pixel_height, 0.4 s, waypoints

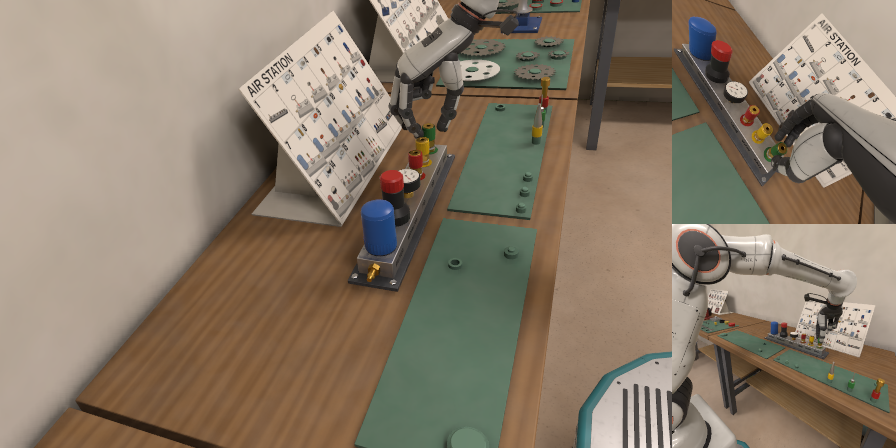R 118 506 1001, 1 100 1, -100 1 -7, 28, tips 21 42 176, 34 91 178, 8 91 178, -14 57 94, -30 55 85. Base. Camera 598, -8 58 81, 99 13 0

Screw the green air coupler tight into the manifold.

R428124091498469501489t500505501i500493500m500493500r500500500l500500500 B500500500
